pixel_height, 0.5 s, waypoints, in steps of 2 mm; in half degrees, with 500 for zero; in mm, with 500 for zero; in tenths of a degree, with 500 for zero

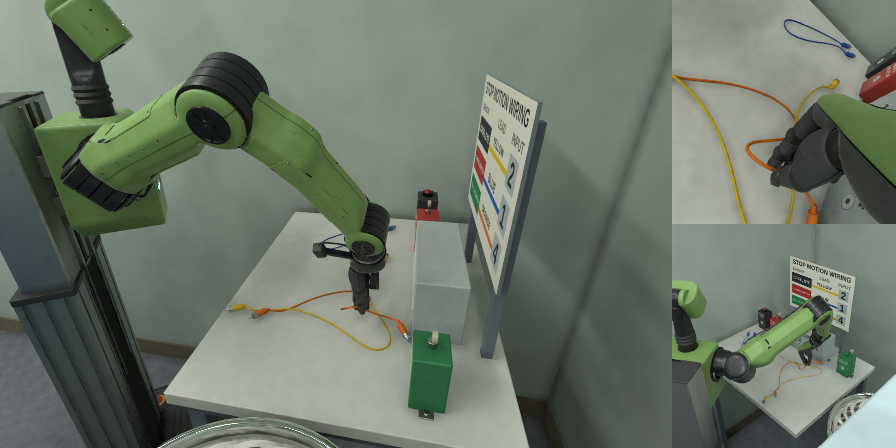R 42 486 597, 2 98 -18, 7 18 98, 0, tips 14 38 125, 24 48 125, 6 50 127, -10 42 56. Base. Camera 1406, -1 45 89, 100 2 0

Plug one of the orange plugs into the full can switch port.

R352299479520502521500t502519493i497494498m499490494r500500499 B500500500
